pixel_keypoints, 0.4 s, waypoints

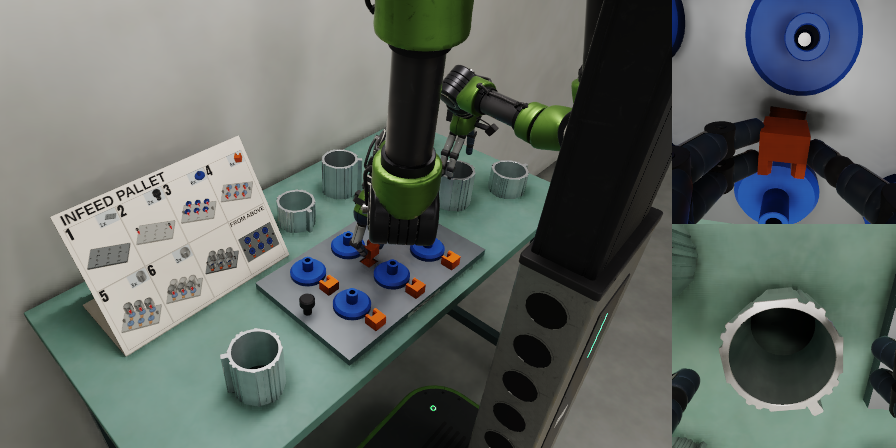R 311 -162 1383, 0 78 62, -59 50 -63, 114, tips 0 -66 145, 12 65 147, -12 65 147. L 76 48 1217, 1 76 65, -67 49 -56, 25, tips 0 21 145, 12 -21 147, -12 -21 146. Base. Camera 864, 0 -78 -62

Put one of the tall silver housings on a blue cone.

R627340500t500500500i500500500m500500500 L535470506528539506537529499t500485494i500514496m500513496
